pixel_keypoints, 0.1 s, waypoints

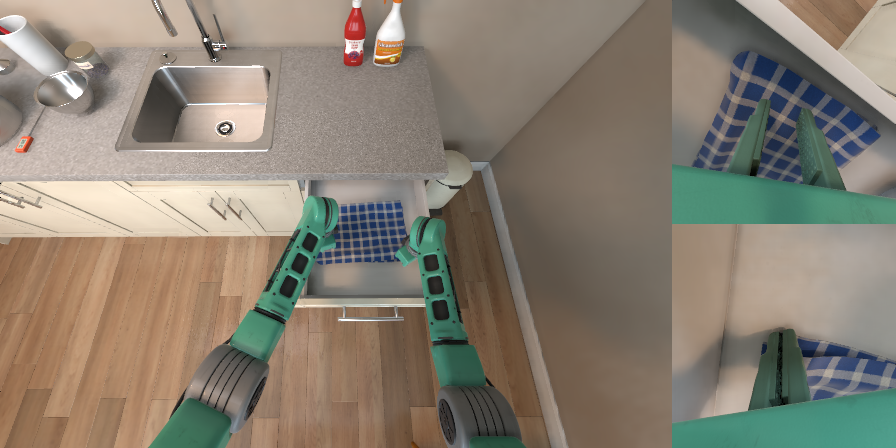R 246 124 855, 4 41 91, -84 50 -19, 2. L -41 61 832, -1 36 93, -34 -88 34, 30. Base. Head 0 69. Camera 851, 0 -36 -93

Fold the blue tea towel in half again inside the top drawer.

R579534497574546499568555495 L485508501485516501489535500 B499500500 E498500
